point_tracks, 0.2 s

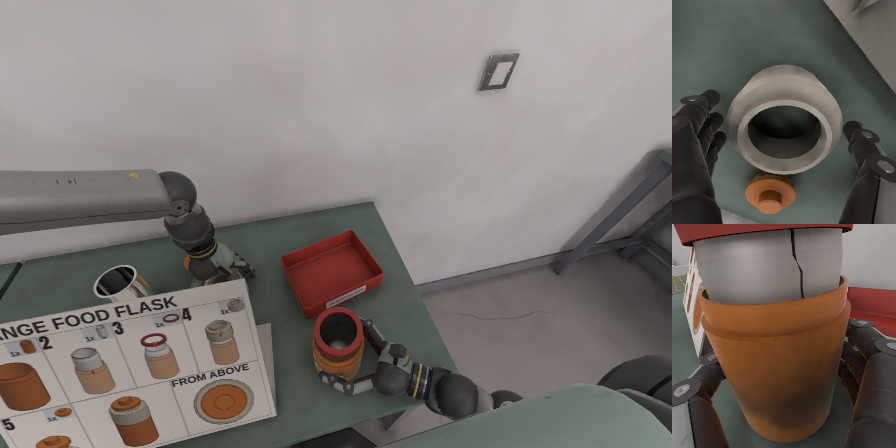R 5 256 573, -91 -23 33, 40 -67 63, 94, tips 0 -59 145, 23 52 147, 0 53 147, -23 53 147. L -280 156 693, 0 69 73, -64 56 -53, 119, tips 0 69 144, 23 -67 147, 0 -67 146, -23 -67 146. Base. Camera 656, 0 -68 -73
0: (394.9, 370.7, 0.533)
1: (326.1, 375.1, 0.537)
2: (347.8, 322.3, 0.609)
3: (0.000, -0.059, 0.145)
4: (0.023, 0.052, 0.147)
5: (0.000, 0.053, 0.147)
6: (-0.023, 0.053, 0.147)
10: (206.8, 256.7, 0.606)
11: (197.9, 305.2, 0.657)
12: (245.6, 267.6, 0.730)
13: (0.000, 0.069, 0.144)
14: (0.023, -0.067, 0.147)
15: (0.000, -0.067, 0.146)
16: (-0.023, -0.067, 0.146)
base: (0.000, 0.000, 0.000)

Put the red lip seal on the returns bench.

0: (394.9, 370.7, 0.532)
1: (327.6, 371.2, 0.541)
2: (346.5, 325.3, 0.603)
3: (0.000, -0.023, 0.144)
4: (0.023, 0.035, 0.147)
5: (0.000, 0.034, 0.147)
6: (-0.023, 0.035, 0.147)
10: (206.1, 245.8, 0.582)
11: (198.1, 296.0, 0.634)
12: (245.5, 259.7, 0.704)
13: (0.000, 0.066, 0.144)
14: (0.023, -0.066, 0.147)
15: (0.000, -0.065, 0.146)
16: (-0.023, -0.066, 0.146)
